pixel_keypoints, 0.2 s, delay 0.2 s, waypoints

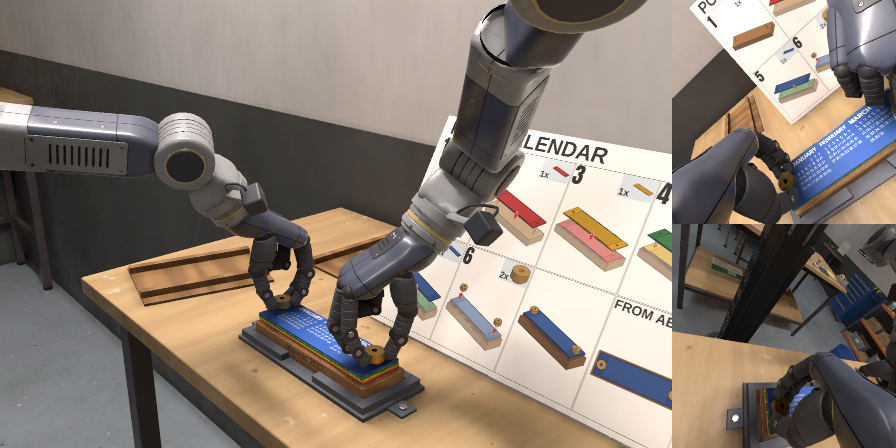R 43 140 759, 1 94 33, -99 4 -11, 16, tips 15 30 124, 24 60 125, 6 62 125, -10 40 62, -21 40 56. L -70 95 886, 0 95 32, -79 20 -58, 16, tips 16 -32 123, 24 -62 124, 6 -63 125, -10 -40 64, -21 -39 57. Base. Camera 441, -1 -94 -33

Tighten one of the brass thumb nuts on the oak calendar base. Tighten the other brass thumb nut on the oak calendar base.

R538535499545689492529682508t502514496i499494498m500495498r500500496l500500497 L444477498438609510453607489t500484495i499507498m500510496r500500496l501499497 B500500500
